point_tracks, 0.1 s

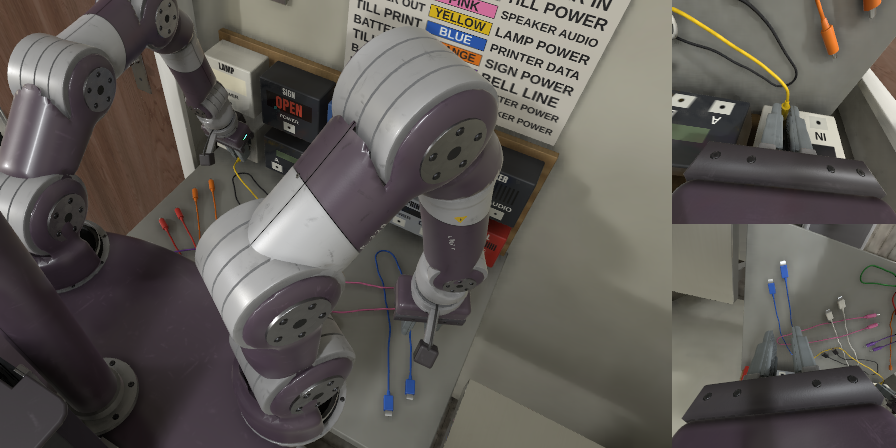R 124 153 770, -5 51 86, -100 -9 -1, 24. L -222 -166 1184, 12 35 93, -88 -40 26, 11. Base. Camera 896, 6 -63 -78
0: (433.8, 292.5, 0.667)
1: (430.9, 324.8, 0.770)
2: (402.1, 322.3, 0.770)
10: (223.2, 125.0, 1.072)
11: (234.4, 149.6, 1.188)
12: (245.3, 154.4, 1.180)
base: (0.000, 0.000, 0.000)

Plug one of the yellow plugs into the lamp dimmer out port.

0: (433.8, 292.7, 0.667)
1: (430.9, 324.9, 0.770)
2: (402.0, 322.4, 0.770)
10: (222.9, 125.1, 1.072)
11: (232.1, 148.9, 1.189)
12: (246.9, 155.5, 1.178)
